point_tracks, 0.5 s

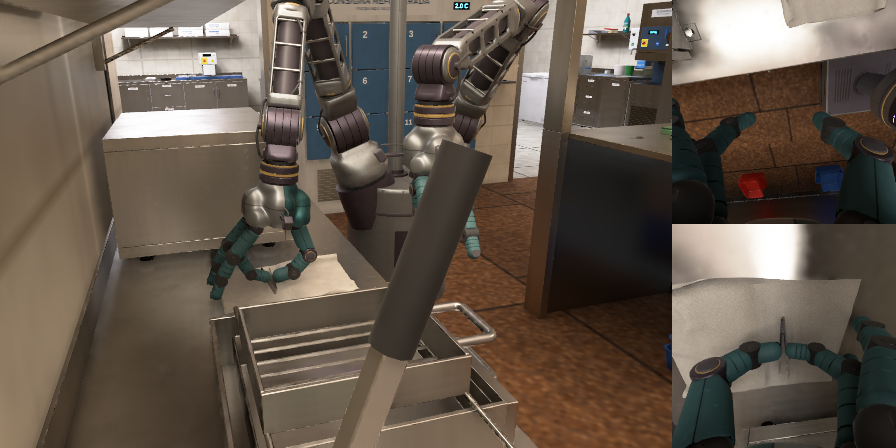R -148 129 1230, -11 95 29, -95 -1 -32, 3, tips 0 -18 208, 37 125 232, 0 14 210, -37 125 232. L 202 18 1174, 2 95 32, -13 -31 94, 100, tips 0 65 232, 37 -165 206, 0 -63 235, -37 -164 207. Camera 525, -1 -95 -32
0: (273.6, 229.7, 1.195)
1: (274.9, 279.5, 1.234)
2: (264.7, 279.8, 1.226)
3: (0.000, -0.018, 0.208)
4: (0.037, 0.125, 0.232)
5: (0.000, 0.014, 0.210)
6: (-0.037, 0.125, 0.232)
10: (430.5, 177.2, 1.135)
11: (420.6, 222.5, 1.230)
12: (436.6, 240.6, 1.117)
13: (0.000, 0.065, 0.232)
14: (0.037, -0.165, 0.206)
15: (0.000, -0.063, 0.235)
16: (-0.037, -0.164, 0.207)

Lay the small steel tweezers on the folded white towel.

0: (273.5, 230.0, 1.196)
1: (275.5, 279.7, 1.235)
2: (263.9, 280.1, 1.227)
3: (0.000, -0.021, 0.208)
4: (0.037, 0.124, 0.232)
5: (0.000, 0.015, 0.210)
10: (430.4, 177.2, 1.135)
11: (420.5, 222.4, 1.230)
12: (436.6, 240.6, 1.117)
13: (0.000, 0.066, 0.232)
